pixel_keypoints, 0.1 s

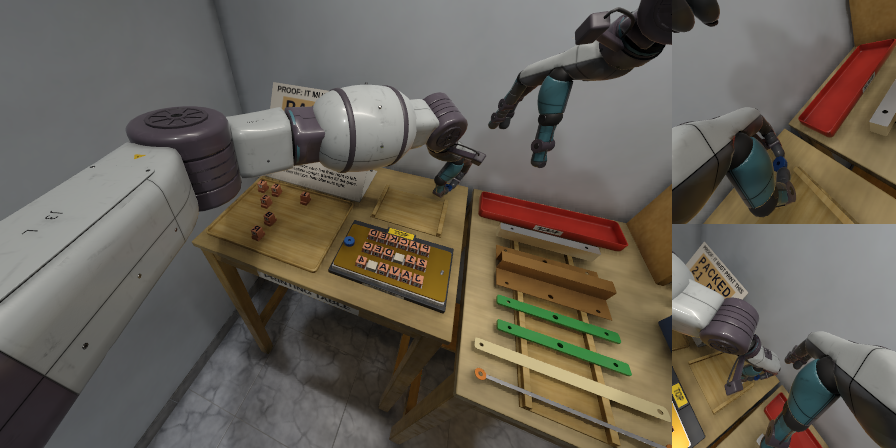R 343 -164 491, 0 70 72, -5 -71 70, 119, tips 21 -14 152, 30 130 154, 6 130 154. L 304 -93 715, 1 69 72, -74 49 -46, 9, tips 25 -36 133, 26 -76 135, 9 -55 81. Base. Head -3 46. Camera 492, 0 -70 -72

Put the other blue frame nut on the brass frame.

R717262501701399500661345500t500500500i500500500m500500500 L624400451607463458610457454t500498499i500504499m500500500 B500500500
